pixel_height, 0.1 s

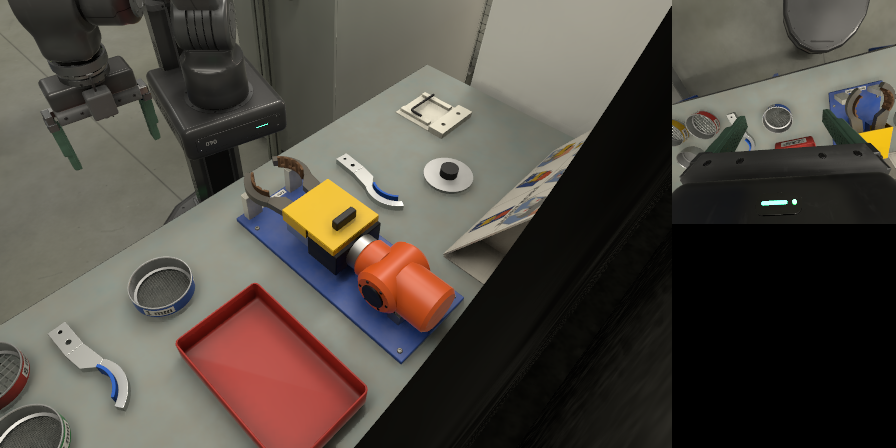R -323 481 563, 0 100 0, 81 0 59, 109. Base. Camera 723, 1 76 65, 100 -2 0

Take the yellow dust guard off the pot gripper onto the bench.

R141145237500487500497 B500500500
